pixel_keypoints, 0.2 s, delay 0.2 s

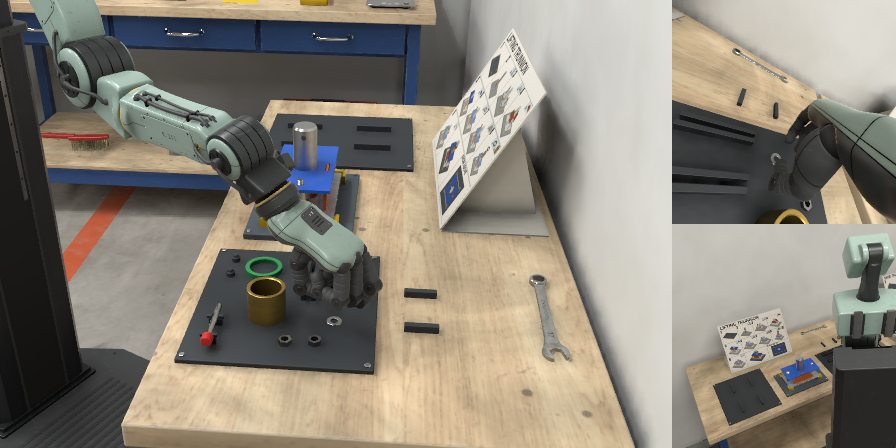R -2 116 1103, 3 88 47, 90 18 -40, 17, tips 22 31 129, 23 82 131, 8 52 90, -13 48 80. Base. Camera 1512, 1 -88 -47

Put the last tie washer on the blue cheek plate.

R495520498488626496508634497t500500500i500500500m500500500r500500500 B500500500
